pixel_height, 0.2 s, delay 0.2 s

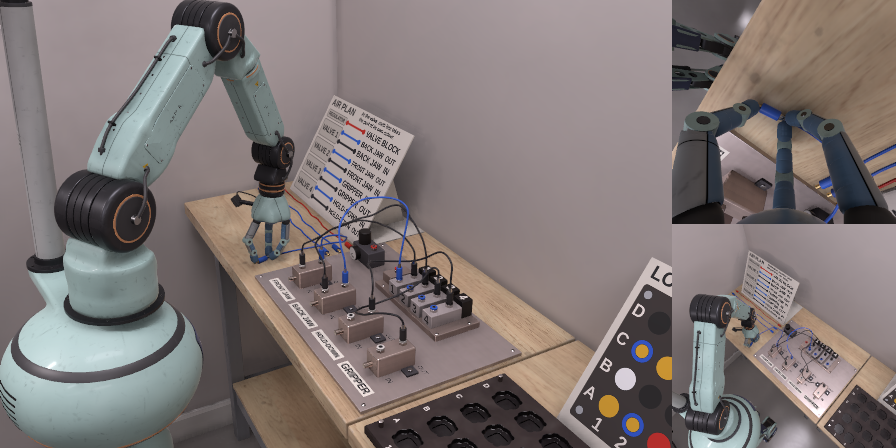R -170 746 1377, -9 99 -7, 77 11 63, 23, tips 0 -40 147, 10 5 147, -6 4 148. Camera 755, -1 44 90, 100 2 0

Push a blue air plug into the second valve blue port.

R269253008500500500509t500500499i505504500m492504500
